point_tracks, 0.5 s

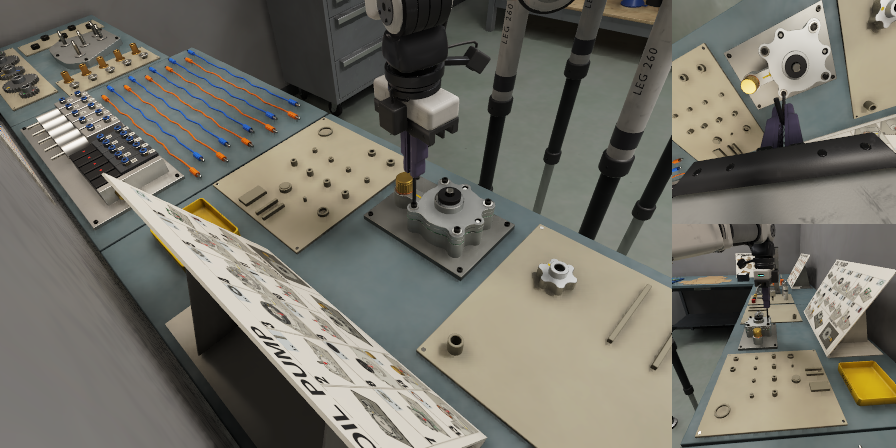R 111 -83 617, 13 69 71, 54 55 -64, 4. Base. Camera 527, -13 -69 -71
0: (413.2, 86.6, 0.532)
1: (407.8, 160.2, 0.625)
2: (419.0, 168.2, 0.609)
base: (0.000, 0.000, 0.000)

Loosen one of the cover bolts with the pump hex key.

0: (414.6, 86.1, 0.534)
1: (414.9, 159.6, 0.625)
2: (413.3, 168.3, 0.612)
